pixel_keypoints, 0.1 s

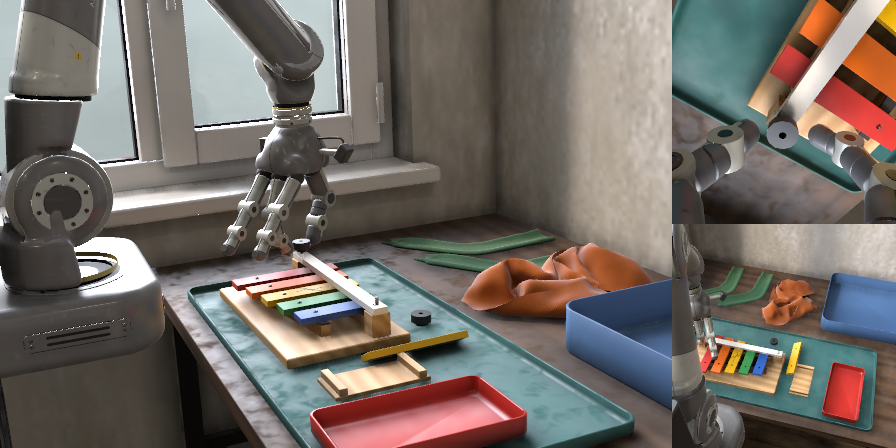R -56 20 1326, 5 97 26, -60 23 -76, 42, tips 0 -33 176, 30 125 157, 0 32 178, -30 125 157. Camera 1197, -5 -97 -25

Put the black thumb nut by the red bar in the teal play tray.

R459404501479510499448525501t500500500i500500500m500500500r500500500
